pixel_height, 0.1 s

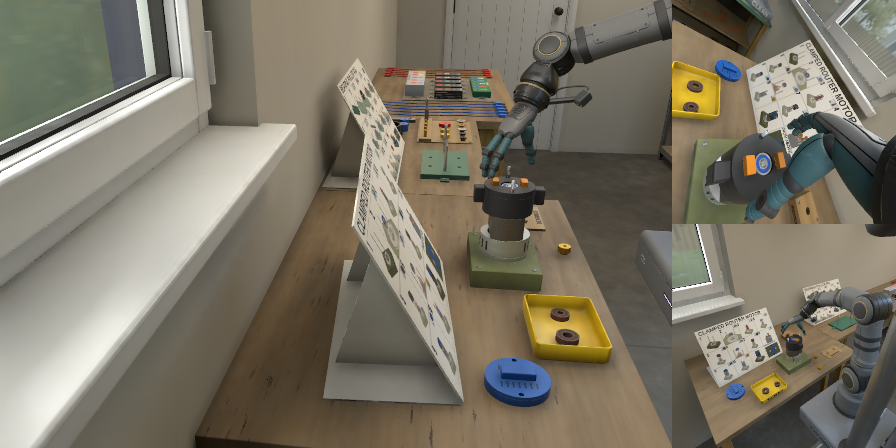R 311 370 1080, 0 100 0, -80 0 -60, 81, tips 13 -19 99, 18 97 100, 4 97 101. Base. Camera 575, 0 40 91, 100 1 0

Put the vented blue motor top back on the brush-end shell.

R510165209500499500500t500508504i500493503m500495503 B500500500
